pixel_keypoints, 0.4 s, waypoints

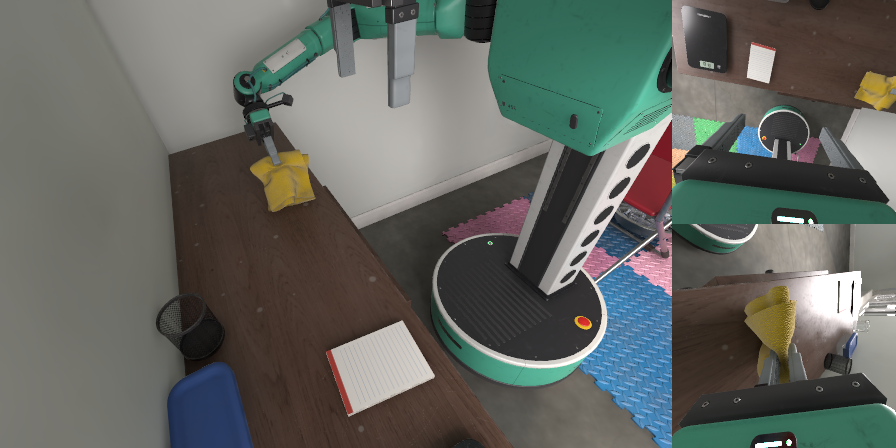R -158 -165 839, 37 93 -4, 18 -11 -98, 13. L 37 -162 352, 12 73 67, -40 -58 71, 110. Camera 1342, -12 -72 -68

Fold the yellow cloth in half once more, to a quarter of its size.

R423344511439407508439403517 L526103503508261502564306502
